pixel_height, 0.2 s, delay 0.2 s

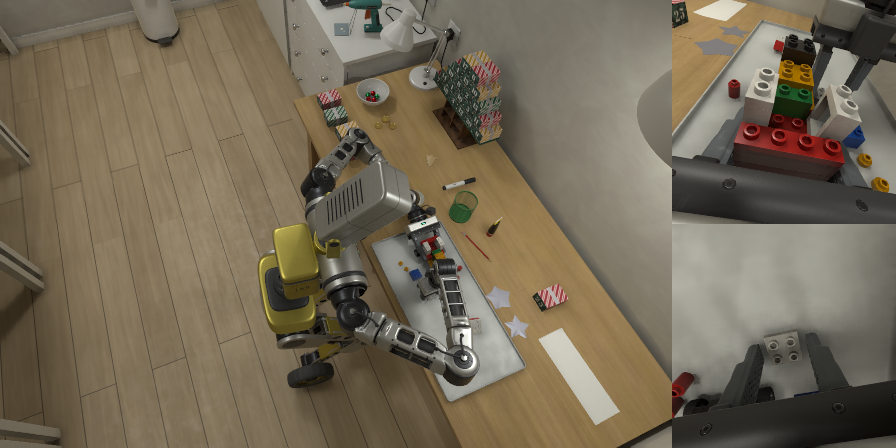R 347 1437 529, 0 100 0, -92 0 -39, 44. L 366 1414 668, 37 31 -88, -92 0 -39, 64. Base. Camera 1454, 2 88 48, 100 -2 0

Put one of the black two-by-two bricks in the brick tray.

R432288055500500500500 L432252041500500500490
